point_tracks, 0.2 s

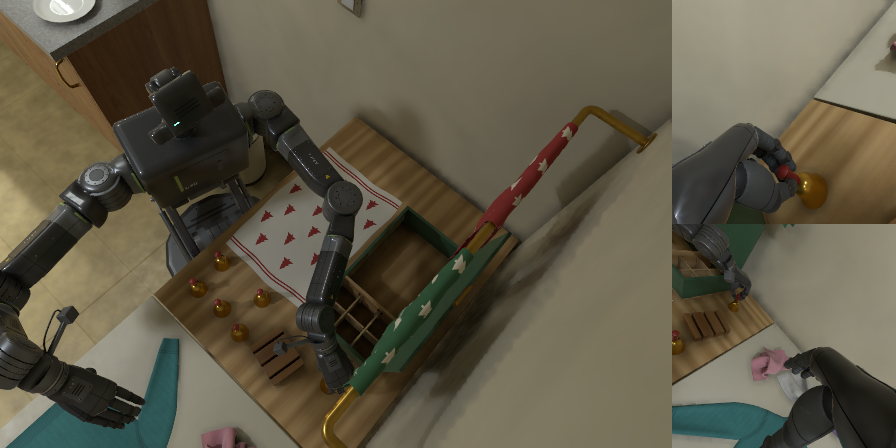R -447 336 904, -7 41 91, 90 42 -13, 96, tips 15 -12 123, 21 106 124, 4 106 125, -13 107 122, -28 104 102. L -12 407 1159, 0 53 85, -46 -75 47, 3, tips 15 -36 124, 24 -57 126, 6 -52 125, -10 -40 63, -21 -39 57. Base. Camera 2052, 7 -41 -91
0: (87.2, 384.7, 0.795)
1: (89.2, 376.4, 0.912)
2: (137.3, 403.5, 0.897)
3: (0.015, -0.012, 0.123)
4: (0.021, 0.106, 0.124)
5: (0.004, 0.106, 0.125)
6: (-0.013, 0.107, 0.122)
7: (-0.028, 0.104, 0.102)
10: (329.6, 368.7, 1.058)
11: (328.1, 376.5, 1.165)
12: (332.3, 384.8, 1.154)
13: (0.015, -0.036, 0.124)
14: (0.024, -0.057, 0.126)
15: (0.006, -0.052, 0.125)
16: (-0.010, -0.040, 0.063)
17: (-0.021, -0.039, 0.057)
base: (0.000, 0.000, 0.000)

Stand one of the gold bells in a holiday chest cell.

0: (87.1, 384.6, 0.795)
1: (89.2, 376.4, 0.912)
2: (137.3, 403.4, 0.897)
10: (329.6, 368.7, 1.057)
11: (328.4, 377.1, 1.164)
12: (332.0, 384.2, 1.154)
13: (0.016, -0.045, 0.121)
14: (0.022, -0.049, 0.123)
15: (0.006, -0.049, 0.124)
16: (-0.010, -0.040, 0.060)
17: (-0.021, -0.039, 0.055)
